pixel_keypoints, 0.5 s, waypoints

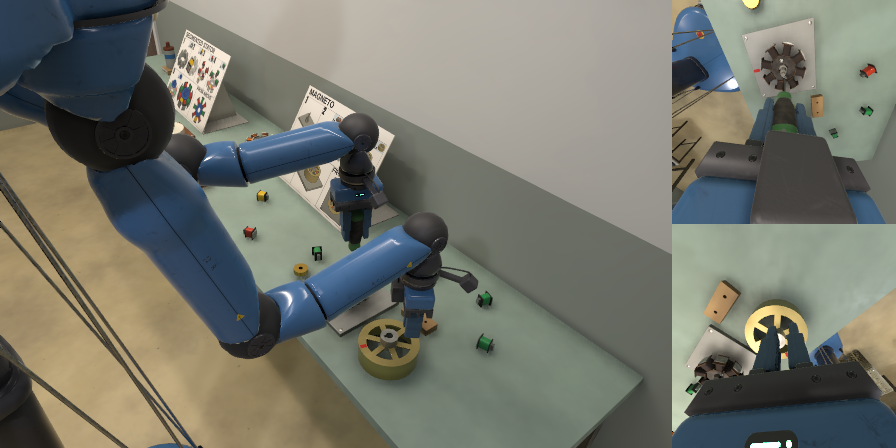R 145 197 962, -1 81 59, -2 59 -81, 16. L 39 16 1043, -1 81 59, 97 -14 20, 30. Base. Camera 836, 1 -81 -59

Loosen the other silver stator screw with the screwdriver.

R581582500 L519437500520513490513507510 B500500500
